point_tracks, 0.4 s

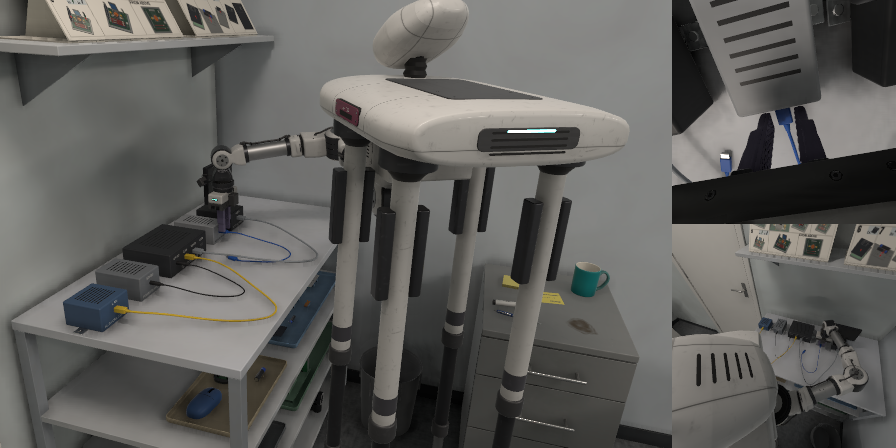R -355 7 1695, -4 93 36, 26 -34 90, 23. Base. Camera 686, 4 -93 -36
0: (222.1, 189.2, 1.652)
1: (220.3, 227.5, 1.676)
2: (226.4, 222.9, 1.715)
base: (0.000, 0.000, 0.000)

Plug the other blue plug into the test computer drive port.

0: (224.4, 187.8, 1.619)
1: (221.9, 226.9, 1.643)
2: (229.2, 222.4, 1.681)
